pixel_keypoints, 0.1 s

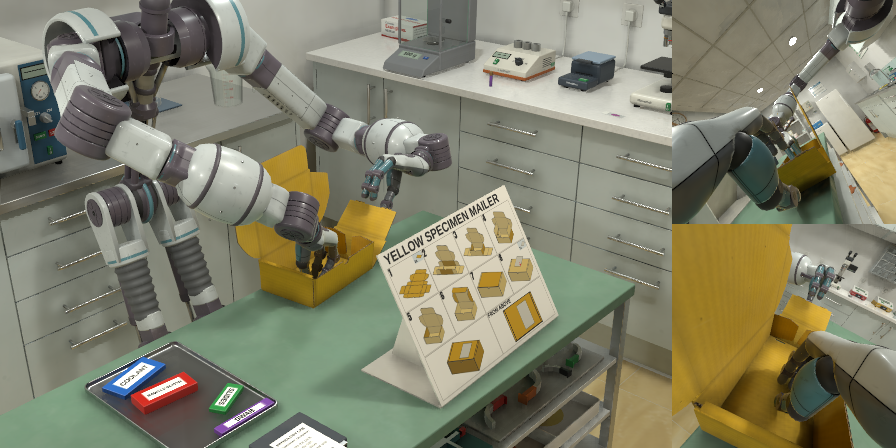R -53 119 2116, -11 84 53, 59 -38 72, 16, tips 22 41 153, 30 77 155, 6 76 153. L 99 -57 2289, -43 86 -28, 40 46 79, 66, tips 21 -15 153, 30 -101 155, 6 -101 154. Base. Camera 1905, -2 -91 -42

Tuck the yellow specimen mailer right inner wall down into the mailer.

R481516501470586499481575502t500497501i500501500m499504503 L562399503548473504535445501t500500500i500500500m500500500 B500500500
